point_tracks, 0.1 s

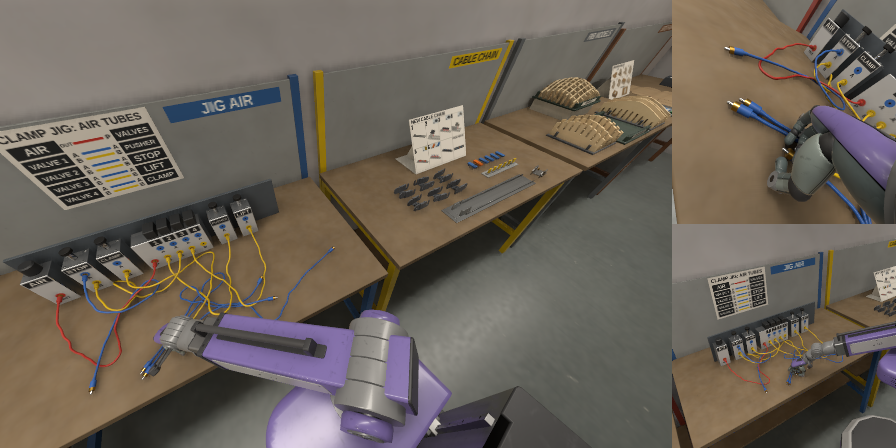R -513 398 778, -3 73 68, -91 -31 29, 7, tips 17 29 104, 18 66 105, 7 37 86, -9 31 79, -18 32 70. Base. Camera 838, 0 -68 -73
0: (157.9, 331.2, 0.696)
1: (178.6, 348.8, 0.774)
2: (172.5, 345.0, 0.782)
3: (0.017, 0.029, 0.104)
4: (0.018, 0.066, 0.105)
5: (0.007, 0.037, 0.086)
6: (-0.009, 0.031, 0.079)
7: (-0.018, 0.032, 0.070)
base: (0.000, 0.000, 0.000)

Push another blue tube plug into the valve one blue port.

0: (163.8, 325.2, 0.708)
1: (183.3, 343.2, 0.786)
2: (177.1, 339.3, 0.794)
4: (0.017, 0.068, 0.106)
5: (0.007, 0.037, 0.087)
6: (-0.009, 0.031, 0.078)
7: (-0.018, 0.033, 0.071)
